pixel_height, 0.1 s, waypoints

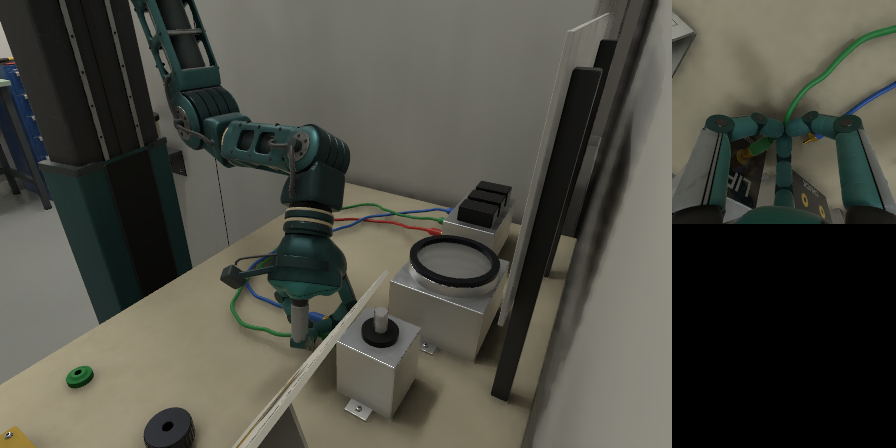R -34 401 418, 2 100 -1, 21 1 98, 4, tips 0 -10 136, 10 6 136, -9 5 136. Base. Camera 429, 0 48 88, 100 1 0

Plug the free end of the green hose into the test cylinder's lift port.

R316336030500500500498t500514488i481489482m519489482 B500500499
